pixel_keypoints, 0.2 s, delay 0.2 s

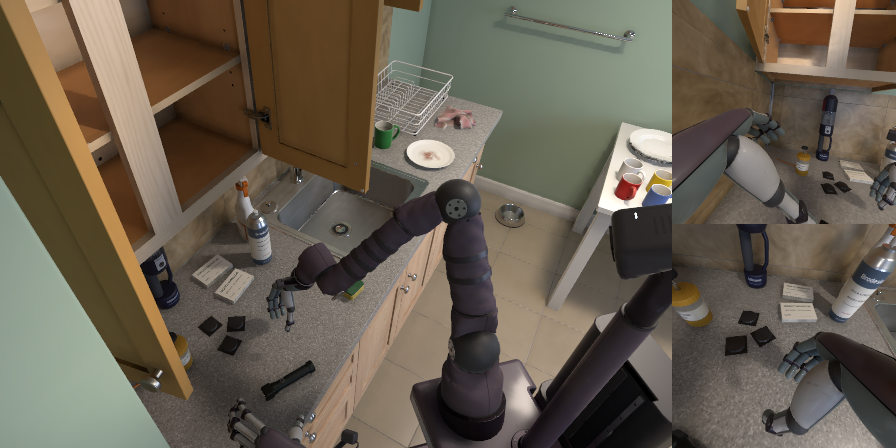R -152 266 1291, -14 94 31, -58 -33 75, 56, tips 15 6 139, 21 78 141, 4 78 141, -12 79 136, -28 81 121. L -131 381 947, -30 -17 94, 87 34 34, 114, tips 15 24 137, 21 -109 141, 4 -109 140, -13 -110 136, -28 -111 118. Camera 2095, 1 -71 -70

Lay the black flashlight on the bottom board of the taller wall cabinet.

R448627431457700435443674445t500500500i500500500m500501500r500499500l500500500 L430810599450777585397746593
